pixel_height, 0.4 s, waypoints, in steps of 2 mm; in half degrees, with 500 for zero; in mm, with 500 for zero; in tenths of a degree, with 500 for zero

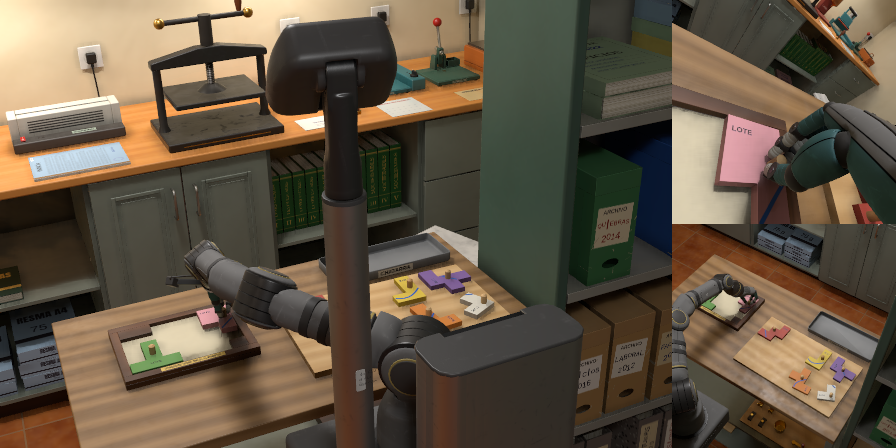R -288 959 1580, -5 100 5, 20 -4 98, 6, tips 13 29 104, 18 46 106, 3 48 106. Base. Camera 1851, -2 44 90, 100 5 0

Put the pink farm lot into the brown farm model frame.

R222309445501494500494t500505499i500498499m501497498 B500500500
